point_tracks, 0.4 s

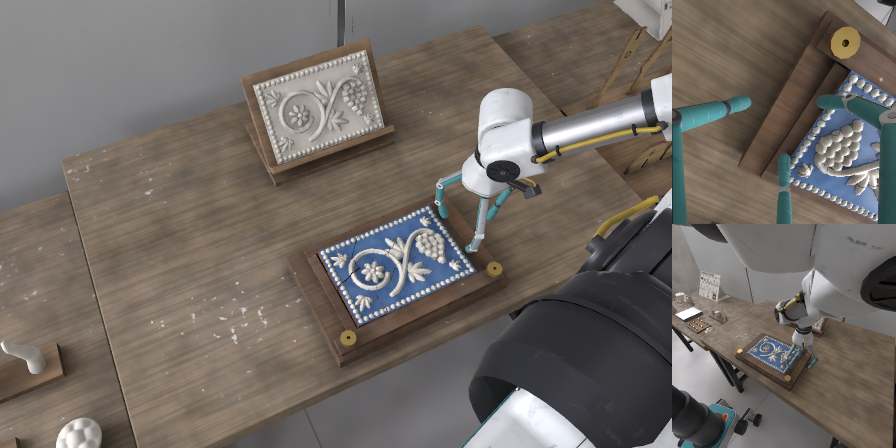R 256 3 1118, 0 55 84, -90 37 -24, 85, tips 0 -49 199, 42 24 200, -42 24 199. Base. Camera 997, 0 -55 -84
0: (480.4, 187.1, 1.018)
1: (489.7, 214.4, 1.131)
2: (444.2, 234.5, 1.105)
3: (0.000, -0.049, 0.199)
4: (0.042, 0.024, 0.200)
5: (-0.042, 0.024, 0.199)
base: (0.000, 0.000, 0.000)

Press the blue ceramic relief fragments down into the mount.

0: (478.2, 190.1, 1.023)
1: (487.8, 216.9, 1.136)
2: (442.1, 237.0, 1.111)
4: (0.042, 0.025, 0.200)
5: (-0.042, 0.025, 0.199)
